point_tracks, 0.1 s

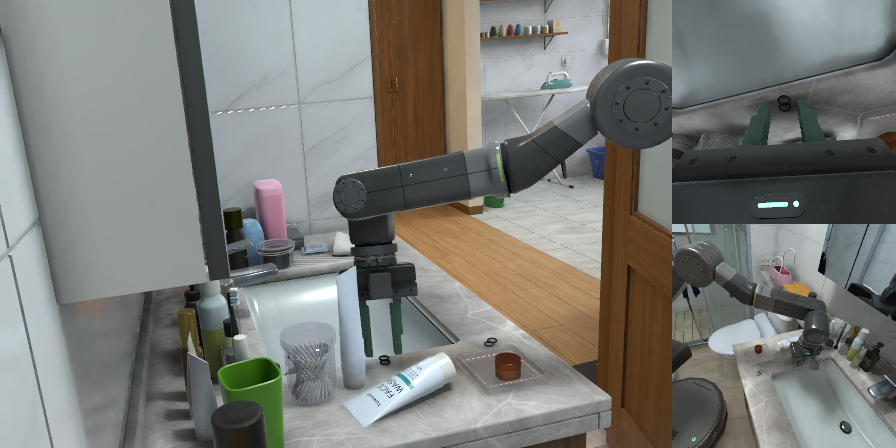R 70 182 927, 9 100 0, 99 -9 4, 32. Camera 440, -8 -96 -26
0: (374.5, 265.2, 0.927)
1: (364.7, 347.5, 0.925)
2: (399.3, 344.0, 0.928)

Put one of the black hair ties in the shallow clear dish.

0: (375.0, 268.9, 0.928)
1: (365.1, 351.2, 0.927)
2: (399.6, 347.7, 0.929)
